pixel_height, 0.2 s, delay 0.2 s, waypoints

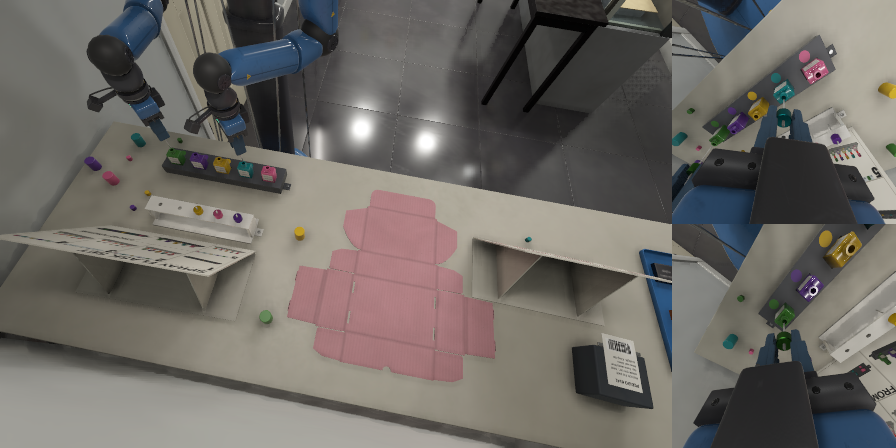R -440 668 594, 0 100 1, 65 1 -76, 21. L -226 668 554, 0 100 0, 55 0 -84, 21. Base. Camera 827, 5 90 44, 100 -6 0

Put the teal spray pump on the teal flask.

R164139126500500500491 L240153126500500500491 B500500500
